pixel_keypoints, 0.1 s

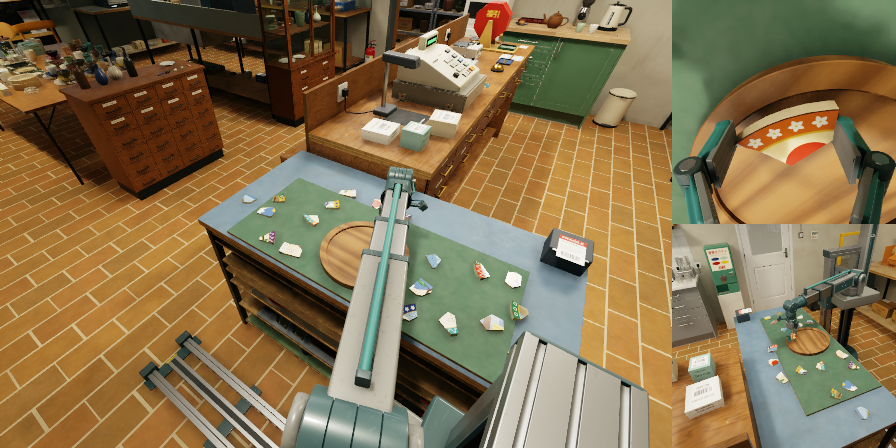R 187 37 1060, 0 73 68, 15 67 -73, 77. Base. Camera 1601, 0 -74 -68

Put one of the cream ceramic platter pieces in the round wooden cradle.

R557475501549502498556529505
